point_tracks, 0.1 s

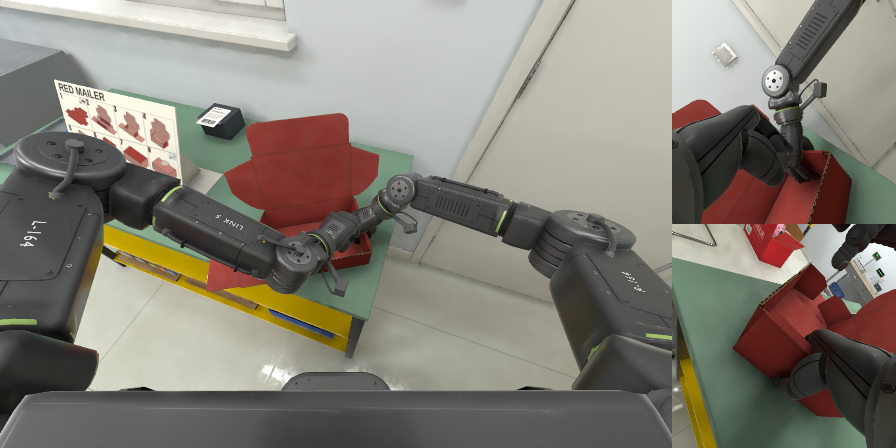R 69 42 687, 4 53 85, -98 18 -6, 5, tips 12 31 104, 18 48 105, 3 49 104, -11 49 102, -23 49 92. L 41 28 553, 31 24 92, -49 87 -6, 0, tips 19 -39 69, 14 -44 106, 5 -37 63, -8 -33 59, -20 -32 52. Base. Head 0 54. Camera 1364, 0 -58 -81
0: (362.4, 213.9, 0.585)
1: (364.7, 237.5, 0.688)
2: (355.9, 239.1, 0.686)
3: (0.012, 0.031, 0.104)
4: (0.018, 0.048, 0.105)
5: (0.003, 0.049, 0.104)
6: (-0.011, 0.049, 0.102)
7: (-0.023, 0.049, 0.092)
10: (337.4, 222.6, 0.442)
11: (351.3, 239.5, 0.552)
12: (355.8, 231.7, 0.554)
13: (0.019, -0.039, 0.069)
14: (0.014, -0.044, 0.106)
15: (0.005, -0.037, 0.063)
16: (-0.008, -0.033, 0.059)
17: (-0.020, -0.032, 0.052)
base: (0.000, 0.000, 0.000)
head: (-0.001, 0.949)

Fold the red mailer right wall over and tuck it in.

0: (362.5, 213.8, 0.585)
1: (363.9, 237.6, 0.687)
2: (356.8, 238.9, 0.686)
3: (0.013, 0.044, 0.099)
4: (0.017, 0.041, 0.102)
5: (0.004, 0.043, 0.102)
6: (-0.011, 0.048, 0.101)
7: (-0.023, 0.049, 0.091)
10: (340.4, 223.5, 0.444)
11: (352.6, 239.7, 0.555)
12: (356.9, 231.9, 0.556)
13: (0.019, -0.037, 0.068)
14: (0.015, -0.040, 0.105)
15: (0.006, -0.037, 0.063)
16: (-0.008, -0.034, 0.056)
17: (-0.019, -0.032, 0.050)
head: (-0.003, 0.948)
